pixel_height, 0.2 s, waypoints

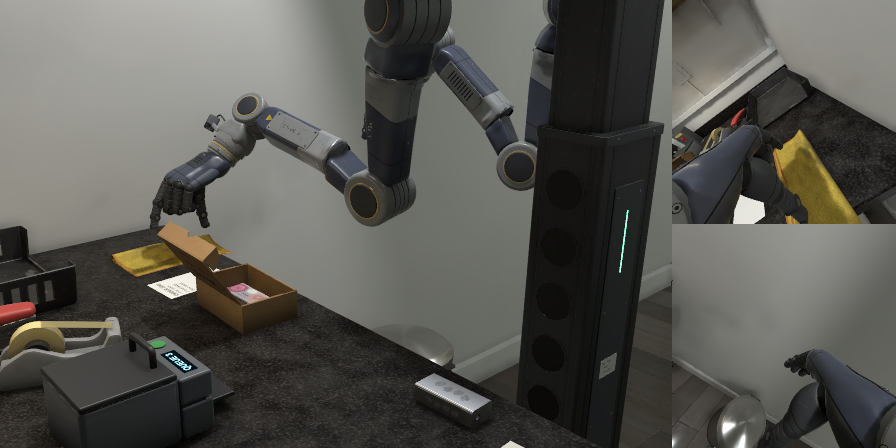R 106 327 1581, 0 100 0, -64 0 77, 96, tips 15 -12 123, 21 106 124, 4 106 125, -13 107 122, -28 104 102. L -283 423 1293, -19 98 -4, 77 17 61, 60, tips 15 5 125, 15 -97 126, 7 -44 74, -10 -40 66, -21 -39 60. Camera 485, 0 31 95, 100 0 0

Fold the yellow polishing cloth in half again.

R384137158 L179220064500500502493t500494501i500508501m500500498r500500498l500499499
